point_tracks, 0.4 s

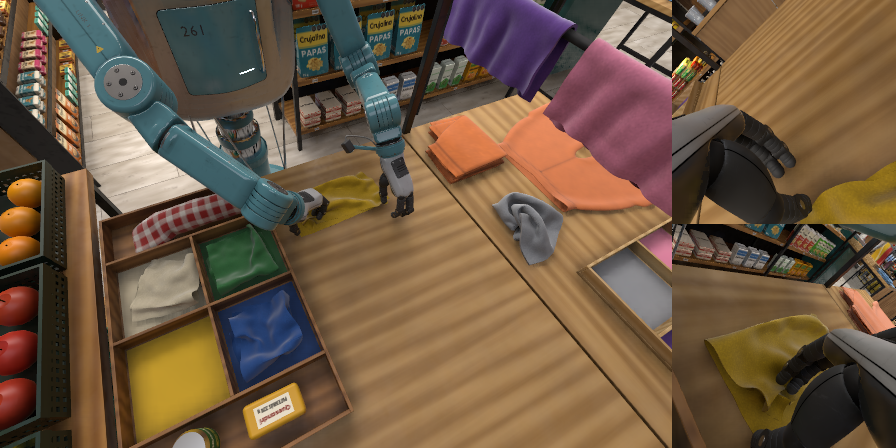R -70 -5 723, -4 53 85, 63 -64 43, 51, tips 15 14 124, 21 80 125, 4 79 125. L 135 -45 749, -4 54 84, -55 -72 43, 30, tips 15 -24 124, 21 -70 125, 4 -69 125. Base. Camera 1379, 4 -53 -85
0: (303.6, 189.7, 0.622)
1: (295.6, 230.5, 0.708)
2: (315.5, 211.6, 0.739)
3: (0.015, 0.014, 0.124)
4: (0.021, 0.080, 0.125)
5: (0.004, 0.079, 0.125)
10: (400.0, 172.0, 0.648)
11: (383.0, 198.0, 0.760)
12: (395.7, 211.9, 0.738)
13: (0.015, -0.024, 0.124)
14: (0.021, -0.070, 0.125)
15: (0.004, -0.069, 0.125)
base: (0.000, 0.000, 0.000)

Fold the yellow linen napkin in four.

0: (303.5, 189.6, 0.622)
1: (295.7, 230.4, 0.708)
2: (315.5, 211.7, 0.739)
5: (0.004, 0.080, 0.125)
10: (402.6, 157.3, 0.619)
11: (385.4, 187.7, 0.730)
12: (399.5, 201.0, 0.708)
14: (0.021, -0.070, 0.126)
15: (0.004, -0.070, 0.125)
